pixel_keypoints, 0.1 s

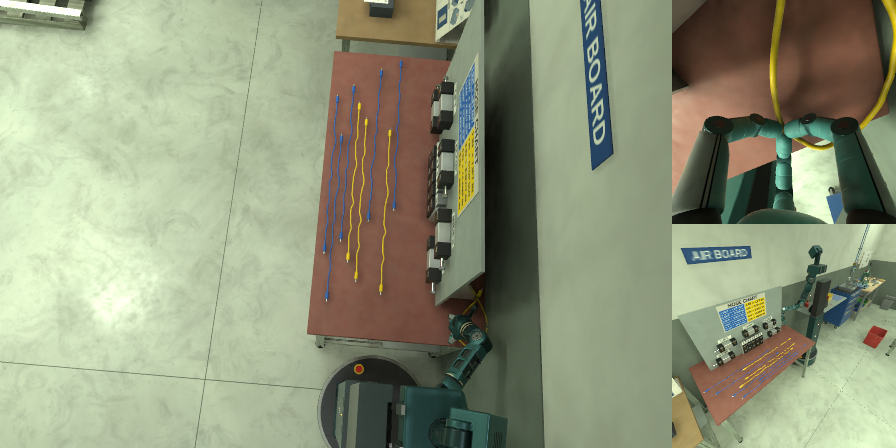R 466 419 2091, -3 30 95, 43 87 -26, 4, tips 0 -11 137, 8 5 138, -9 5 138. Base. Camera 2122, 3 -30 -95

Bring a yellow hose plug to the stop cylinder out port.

R621655496613658496615662497t500504497i492496495m508496494 B500500500
